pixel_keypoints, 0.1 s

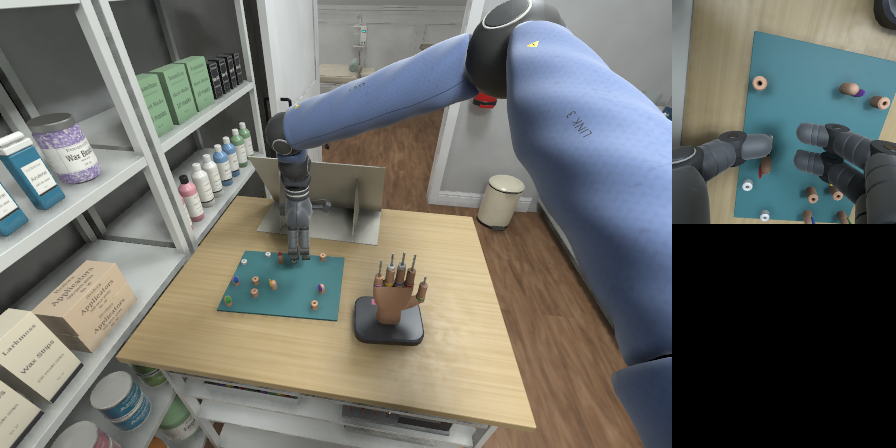R -97 75 894, 1 83 56, 1 56 -83, 22, tips 0 -23 159, 15 21 161, -15 21 160. Camera 1569, 0 -79 -62

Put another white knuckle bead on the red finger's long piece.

R458488525461533520460544529t500501500i500499500m500500500
